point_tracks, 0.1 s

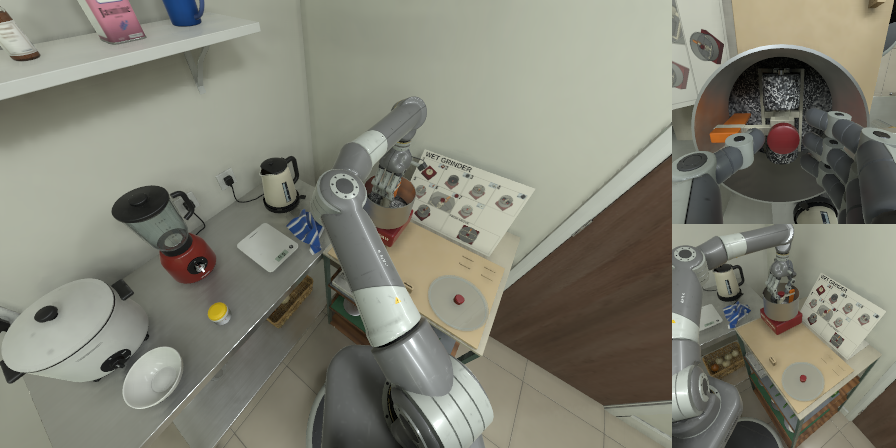R 203 -135 915, -3 67 74, -65 55 -52, 44, tips 0 -35 176, 30 32 177, 0 32 178, -30 32 178. Base. Camera 1745, 0 -64 -76
0: (395.5, 160.0, 0.825)
1: (393.2, 183.4, 0.931)
2: (384.2, 191.5, 0.898)
3: (0.000, -0.035, 0.176)
4: (0.030, 0.032, 0.177)
5: (0.000, 0.032, 0.178)
6: (-0.030, 0.032, 0.178)
base: (0.000, 0.000, 0.000)

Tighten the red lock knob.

0: (395.3, 159.2, 0.824)
1: (390.9, 181.8, 0.933)
2: (386.8, 191.9, 0.892)
3: (0.000, -0.035, 0.175)
4: (0.030, 0.033, 0.178)
